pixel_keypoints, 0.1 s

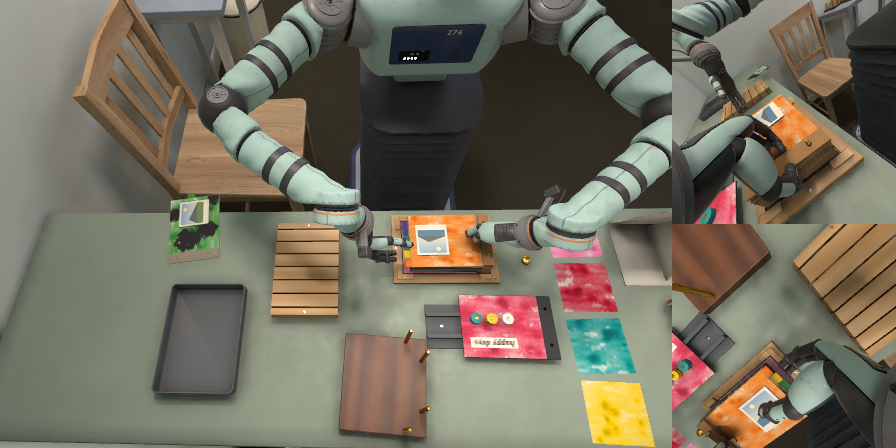R 126 53 847, 92 18 33, -38 41 83, 51, tips 13 8 105, 20 71 106, 5 71 106. L 312 29 894, 8 22 97, 100 1 -8, 10, tips 15 -23 91, 15 -53 92, 5 -37 55. Base. Camera 883, -5 -45 -89

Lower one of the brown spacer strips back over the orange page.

R507523500572527497552548503t500501500i500501500m500500500 L663501500651519500641519500t501500500i500499500m500500500 B500500500
